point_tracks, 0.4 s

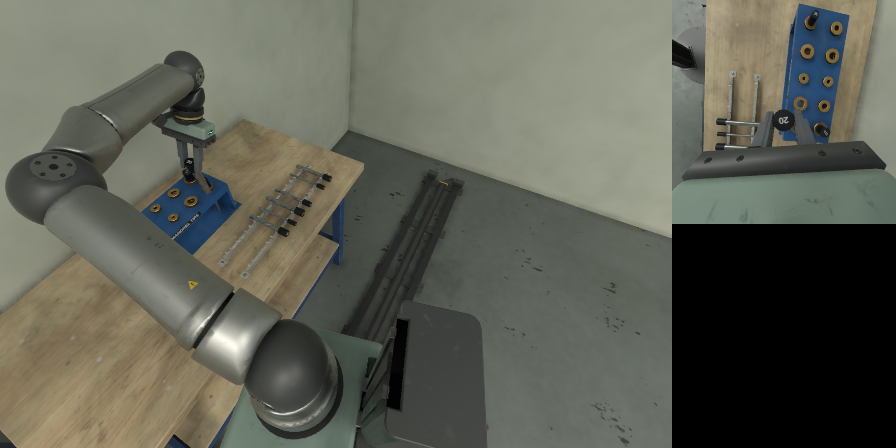R -369 -151 773, -23 75 62, -94 -33 6, 27. Base. Camera 827, 0 -60 -80
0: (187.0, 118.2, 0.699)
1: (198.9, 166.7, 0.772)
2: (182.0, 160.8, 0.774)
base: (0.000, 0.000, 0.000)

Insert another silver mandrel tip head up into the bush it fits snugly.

0: (178.5, 114.0, 0.704)
1: (181.0, 161.5, 0.770)
2: (175.7, 157.8, 0.775)
